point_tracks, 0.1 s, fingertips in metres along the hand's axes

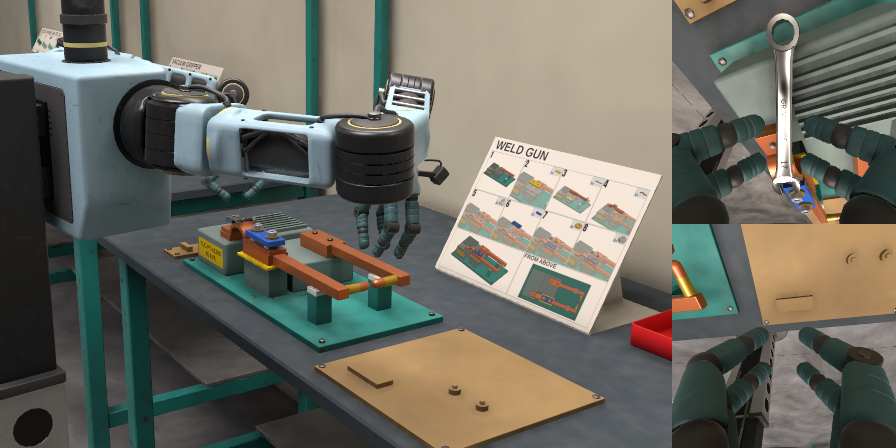R 69 30 1405, -16 97 19, 46 25 -85, 25, tips 19 -21 131, 19 21 132, -19 20 131, -19 -20 131. L -203 -41 1918, 3 100 8, 98 -5 21, 27, tips 19 22 108, 19 -22 108, -19 -22 108, -19 22 108. Base. Camera 611, 1 -96 -27
0: (395.3, 164.7, 1.382)
1: (373.7, 239.2, 1.425)
2: (388.8, 247.3, 1.386)
3 thumb: (0.019, -0.021, 0.131)
4 index: (0.019, 0.021, 0.132)
5 middle: (-0.019, 0.020, 0.131)
6 ring: (-0.019, -0.020, 0.131)
10: (233.4, 144.1, 1.908)
11: (247.4, 202.4, 1.923)
12: (224.2, 203.5, 1.913)
13 thumb: (0.019, 0.022, 0.108)
14 index: (0.019, -0.022, 0.108)
15 middle: (-0.019, -0.022, 0.108)
16 ring: (-0.019, 0.022, 0.108)
base: (0.000, 0.000, 0.000)

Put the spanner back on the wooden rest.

0: (395.3, 164.7, 1.382)
1: (373.6, 239.2, 1.425)
2: (388.8, 247.3, 1.386)
10: (233.5, 144.0, 1.908)
11: (248.2, 202.4, 1.923)
12: (223.6, 203.4, 1.913)
13 thumb: (0.019, 0.023, 0.109)
14 index: (0.019, -0.023, 0.109)
15 middle: (-0.019, -0.023, 0.109)
16 ring: (-0.019, 0.023, 0.109)
